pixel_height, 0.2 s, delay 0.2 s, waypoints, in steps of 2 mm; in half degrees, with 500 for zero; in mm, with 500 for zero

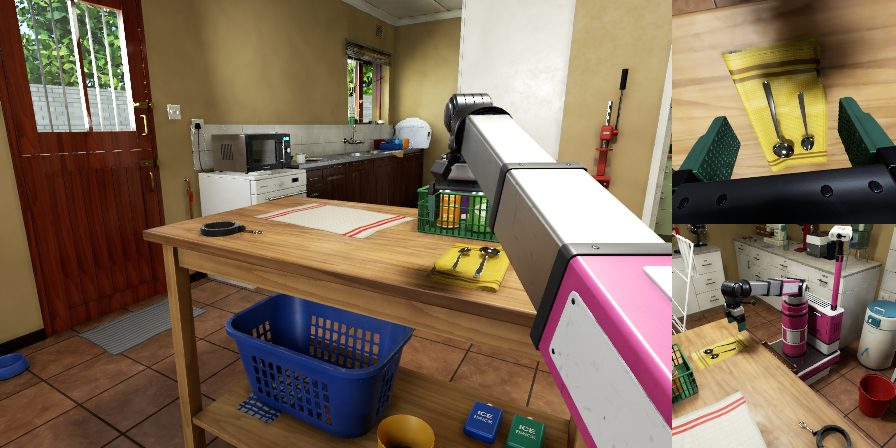R 235 164 744, 0 100 0, -87 0 49, 94. Camera 1186, 0 23 97, 100 1 0

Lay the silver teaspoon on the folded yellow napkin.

done
